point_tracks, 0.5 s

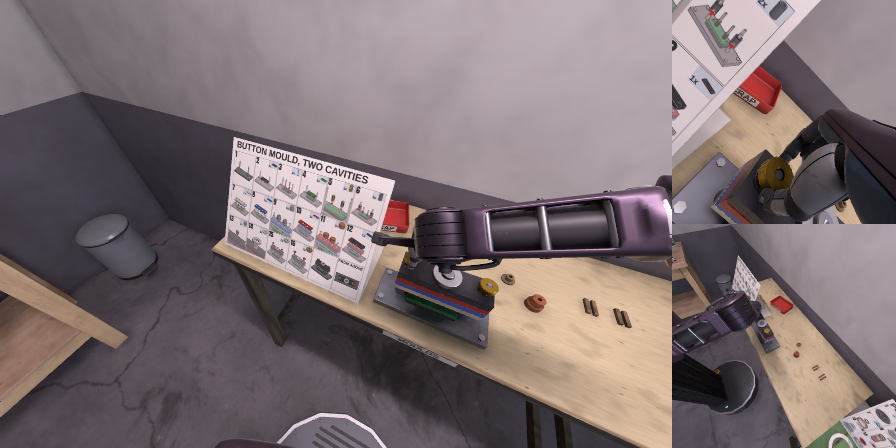R 158 68 502, 0 69 73, 37 -67 64, 16, tips 13 20 104, 12 58 105, 6 38 53, -9 36 47, -18 35 42. Base. Camera 562, 0 -69 -72
0: (428.6, 214.5, 0.415)
1: (410.9, 263.3, 0.491)
2: (413.8, 249.9, 0.514)
3: (0.013, 0.020, 0.104)
4: (0.012, 0.058, 0.105)
5: (0.006, 0.038, 0.053)
6: (-0.009, 0.036, 0.047)
7: (-0.018, 0.035, 0.042)
base: (0.000, 0.000, 0.000)

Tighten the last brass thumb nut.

0: (428.6, 215.0, 0.415)
1: (409.1, 259.4, 0.498)
2: (415.5, 254.3, 0.507)
3: (0.014, 0.035, 0.100)
4: (0.014, 0.043, 0.101)
6: (-0.009, 0.036, 0.046)
7: (-0.018, 0.034, 0.043)
